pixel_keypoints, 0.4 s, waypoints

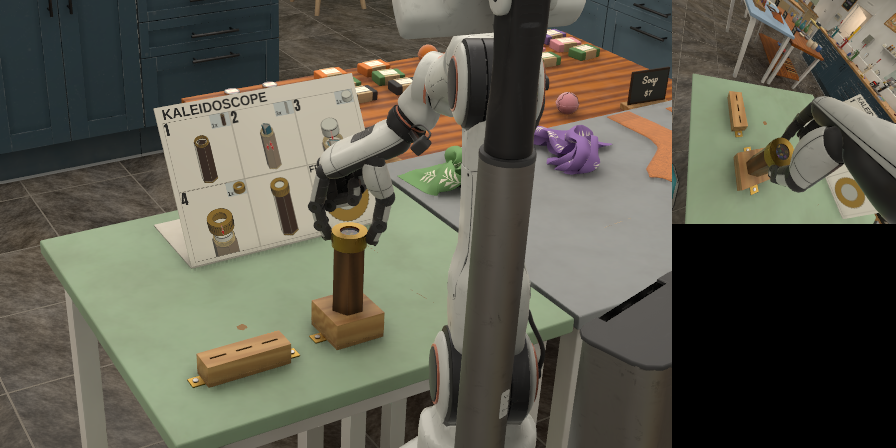R 22 12 1808, -2 88 47, -98 -11 17, 32, tips 22 30 177, 22 102 178, 9 64 89, -14 60 80, -31 60 72. Camera 1043, 2 -88 -47

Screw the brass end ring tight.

R514409500523511500502507499t502523495i502477495m500500500r500500500l501499501
